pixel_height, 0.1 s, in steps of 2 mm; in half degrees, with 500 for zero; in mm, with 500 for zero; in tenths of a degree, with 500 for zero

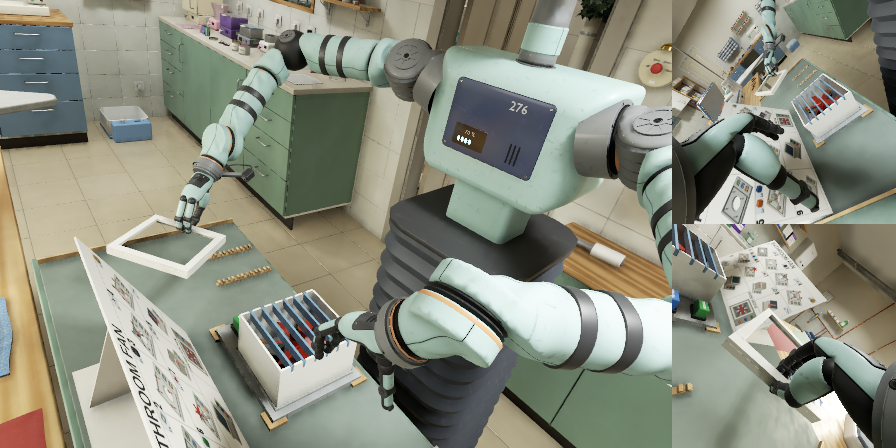R -240 517 796, -12 96 -24, -29 -27 -92, 8, tips 12 31 103, 18 50 104, 6 52 105. L 79 407 354, 0 100 1, 72 0 -70, 81, tips 13 10 103, 18 -89 104, 3 -90 105. Base. Camera 1512, 7 51 86, 99 -14 0

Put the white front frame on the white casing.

R206228502498481501492t505532481i498475487m499486493 L354372553 B500500500
